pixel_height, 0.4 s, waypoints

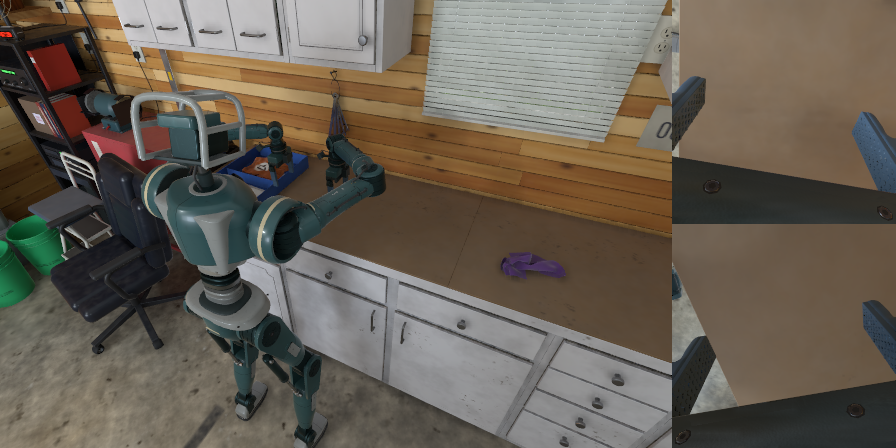R -28 809 1215, 0 100 0, 46 0 89, 110. L -263 808 1339, 2 100 -1, 45 0 89, 110. Base. Camera 984, -3 63 78, 100 5 0

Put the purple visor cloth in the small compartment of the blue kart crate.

R338190174 L283176176500500500501 B504430501
